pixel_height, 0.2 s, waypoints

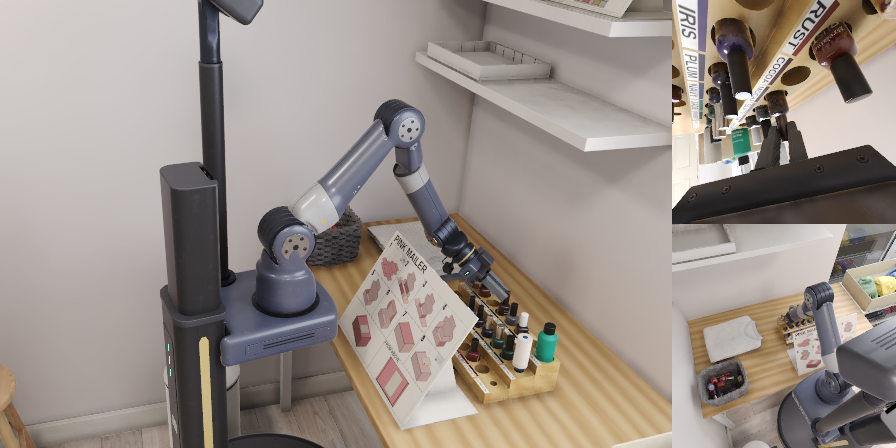R 468 891 1471, 73 58 -36, 45 -1 89, 13. Base. Camera 1034, 2 44 90, 100 -4 0

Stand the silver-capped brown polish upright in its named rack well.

R502294138500500500495 B500500500
